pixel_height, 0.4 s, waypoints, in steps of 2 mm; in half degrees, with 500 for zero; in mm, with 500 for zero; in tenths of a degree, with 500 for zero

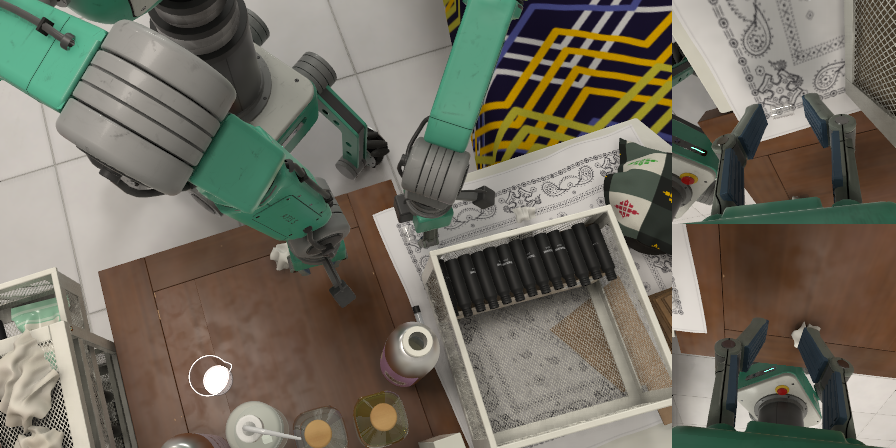R -43 998 257, 0 100 0, -97 0 -25, 31. L 117 1060 331, 1 100 -4, 25 -4 -97, 35. Base. Camera 1630, -2 95 30, 100 2 0

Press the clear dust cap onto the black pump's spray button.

R365245304500500500500 L476217288477503495500
